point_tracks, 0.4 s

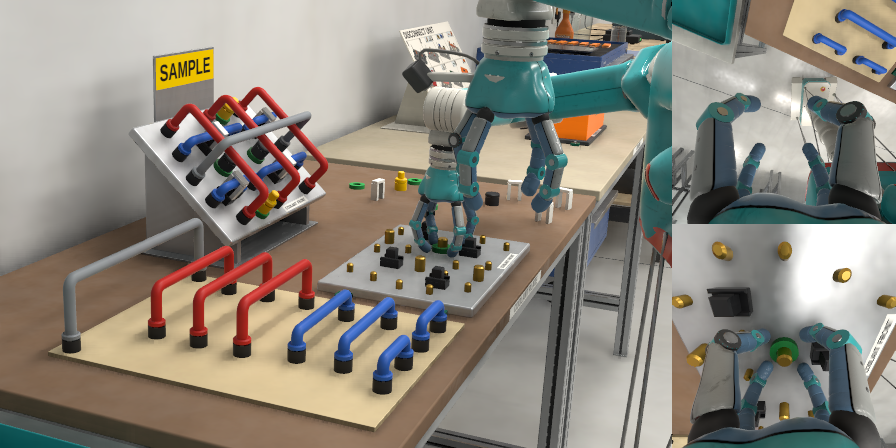R 169 31 1566, -3 96 28, 36 27 -89, 47, tips 0 -29 123, 31 0 123, 0 32 123, -27 0 123. L 159 -32 942, -3 96 28, -69 -22 69, 70, tips 0 42 123, 41 0 123, 0 -41 123, -41 0 123. Base. Camera 477, 3 -96 -27
0: (446.4, 169.0, 1.533)
1: (431.8, 236.7, 1.596)
2: (451.3, 248.9, 1.536)
3: (0.000, -0.029, 0.123)
4: (0.031, 0.000, 0.123)
5: (0.000, 0.032, 0.123)
6: (-0.027, 0.000, 0.123)
10: (511.9, 62.8, 0.908)
11: (465.2, 180.0, 0.973)
12: (541.0, 198.8, 0.911)
13: (0.000, 0.042, 0.123)
14: (0.041, 0.000, 0.123)
15: (0.000, -0.041, 0.123)
16: (-0.041, 0.000, 0.123)
base: (0.000, 0.000, 0.000)

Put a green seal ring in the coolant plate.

0: (447.2, 163.1, 1.531)
1: (432.9, 231.4, 1.593)
2: (451.6, 242.8, 1.536)
4: (0.029, 0.000, 0.123)
5: (0.000, 0.029, 0.123)
6: (-0.029, 0.000, 0.123)
10: (512.0, 62.8, 0.908)
11: (465.3, 180.0, 0.973)
12: (541.1, 198.7, 0.911)
13: (0.000, 0.041, 0.124)
14: (0.042, 0.000, 0.123)
15: (0.000, -0.042, 0.123)
16: (-0.042, 0.000, 0.123)
